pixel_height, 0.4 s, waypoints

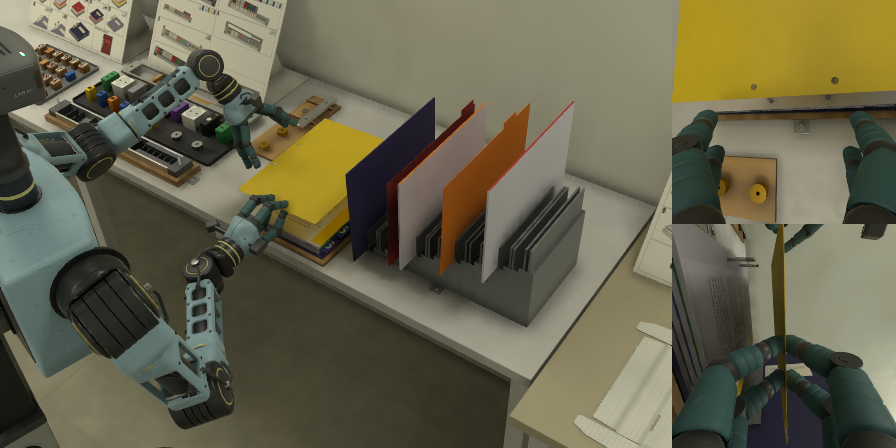R -196 1121 1304, 61 -12 78, -9 -99 -8, 0, tips 18 -5 130, 19 5 130, -19 6 130, -19 -5 130. L -221 1116 1510, 53 84 -15, -60 24 -76, 112, tips 19 66 131, 19 -66 131, -19 -66 131, -19 66 131. Base. Camera 1211, -5 67 74, 100 7 0

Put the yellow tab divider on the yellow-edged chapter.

R276205086501499502500t500523485i500465471m500465472r500535472 L269141095 B500500500
